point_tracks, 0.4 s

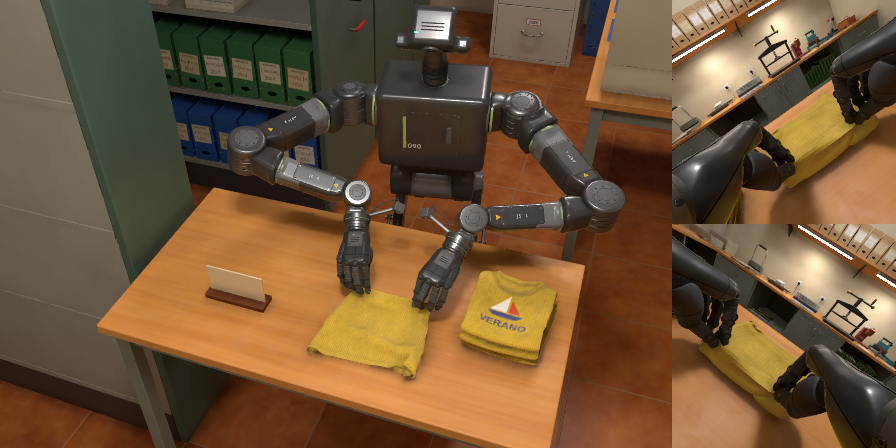R 69 152 1720, 12 94 32, -20 34 -92, 0, tips 15 40 123, 22 48 125, 5 51 126, -11 43 119, -28 49 109. L 195 180 1676, -26 86 45, 51 -27 81, 0, tips 18 -41 124, 23 -55 127, 6 -53 125, -13 -47 122, -27 -49 109. Base. Camera 1260, -5 -77 -64
0: (358.6, 240.1, 1.681)
1: (364.8, 285.4, 1.729)
2: (363.4, 289.0, 1.711)
3: (0.015, 0.040, 0.123)
4: (0.022, 0.048, 0.125)
5: (0.005, 0.051, 0.126)
6: (-0.011, 0.043, 0.119)
7: (-0.028, 0.049, 0.109)
10: (436.0, 257.7, 1.622)
11: (421.1, 299.4, 1.684)
12: (417.5, 302.6, 1.668)
13: (0.018, -0.041, 0.124)
14: (0.023, -0.055, 0.127)
15: (0.006, -0.053, 0.125)
16: (-0.013, -0.047, 0.122)
17: (-0.027, -0.049, 0.109)
base: (0.000, 0.000, 0.000)

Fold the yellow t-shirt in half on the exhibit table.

0: (360.3, 242.8, 1.699)
1: (367.0, 286.8, 1.750)
2: (365.6, 290.6, 1.732)
3: (0.021, 0.080, 0.098)
4: (0.018, 0.023, 0.111)
5: (0.005, 0.036, 0.118)
6: (-0.011, 0.042, 0.119)
10: (436.5, 260.1, 1.640)
11: (422.5, 300.5, 1.706)
12: (418.8, 303.8, 1.690)
13: (0.022, -0.084, 0.097)
14: (0.017, -0.023, 0.111)
15: (0.005, -0.041, 0.119)
16: (-0.012, -0.048, 0.122)
